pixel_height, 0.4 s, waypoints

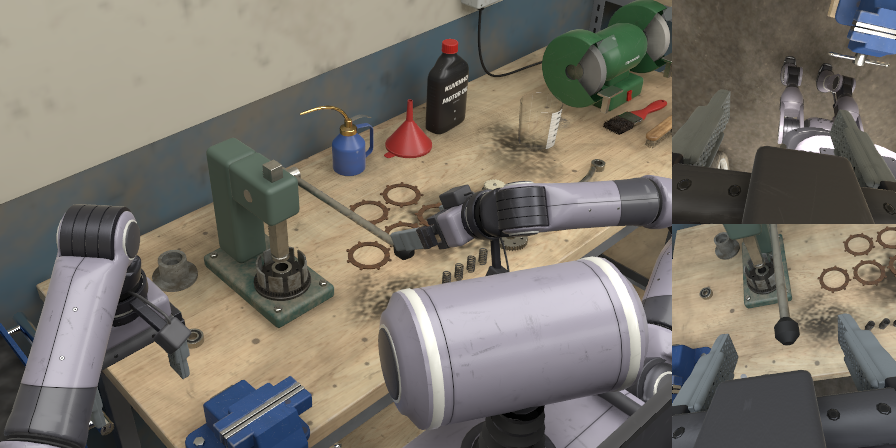R 115 749 987, -53 59 61, 76 0 65, 94. L -236 674 608, 0 100 0, 76 0 65, 94. Camera 1049, -2 60 80, 100 3 0

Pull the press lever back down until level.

R426225305500500500500 L137386375
